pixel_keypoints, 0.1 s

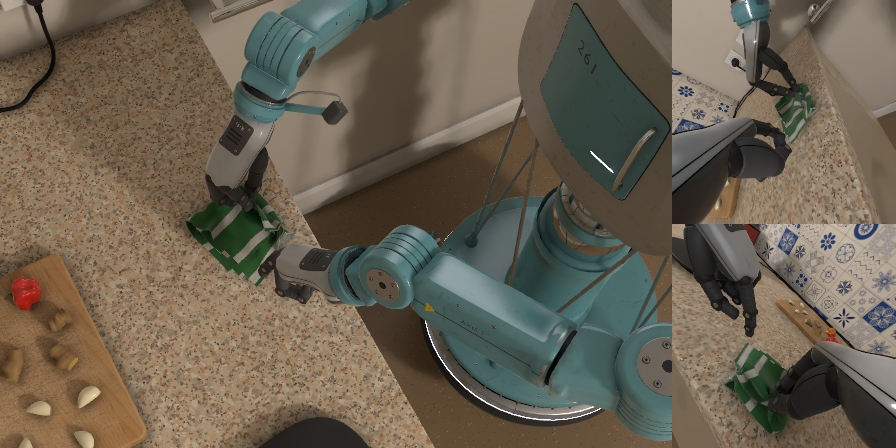R -119 -32 1306, 3 51 86, -69 63 -34, 0, tips 15 37 125, 22 49 125, 5 47 125. L -43 98 1235, -15 59 80, 85 49 -20, 0, tips 33 -78 94, 29 -110 122, 5 -40 64. Camera 2094, 4 -44 -90

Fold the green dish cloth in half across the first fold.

R397382500t501515495i499493497m500496498 L477534500t500500500i499501499m500500500
